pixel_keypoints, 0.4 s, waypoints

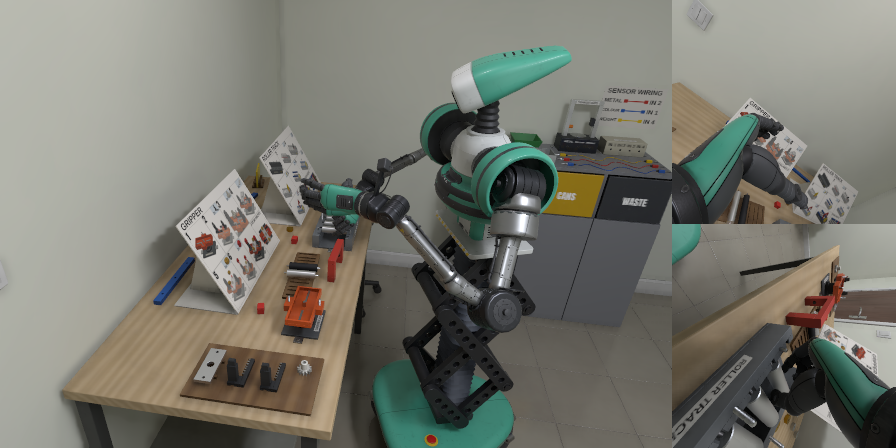R 1 18 1670, -65 53 54, -13 63 -77, 17, tips 15 24 124, 16 68 125, 7 43 69, -10 43 60, -21 40 54. L -23 -105 1183, -25 -36 90, 97 -7 24, 96, tips 15 12 123, 21 -106 124, 4 -106 125, -13 -107 122, -28 -104 102. Base. Camera 1686, 3 -88 -47

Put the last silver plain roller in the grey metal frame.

R511464455491494454490500458t500500500i500500500m500500503r500498505l500500504 L502459500
